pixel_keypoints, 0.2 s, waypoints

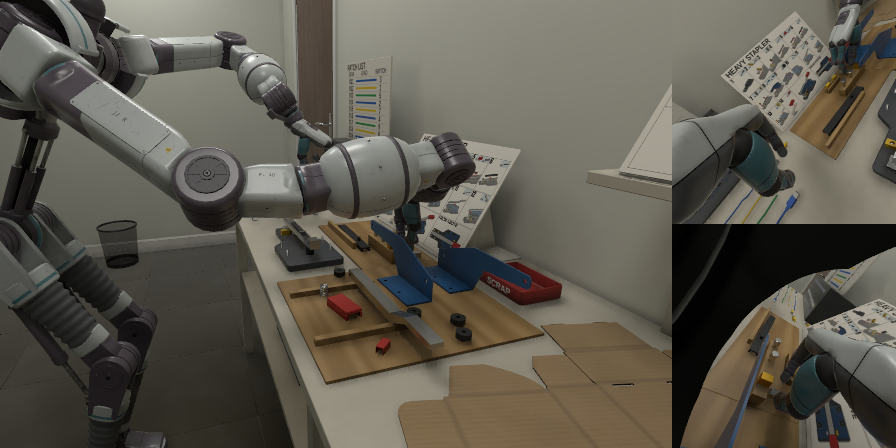R 166 39 998, -2 92 39, -21 -38 90, 10, tips 21 37 153, 23 79 155, 9 55 93. L -59 -153 1300, 0 95 30, -99 -3 11, 13, tips 21 -34 153, 23 -81 155, 9 -54 93. Camera 385, 0 -96 -30

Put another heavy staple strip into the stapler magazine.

R573455505572532499566522506t500500501i499501500m500500500 L480366500474425500486425500t500500500i500500500m500500500
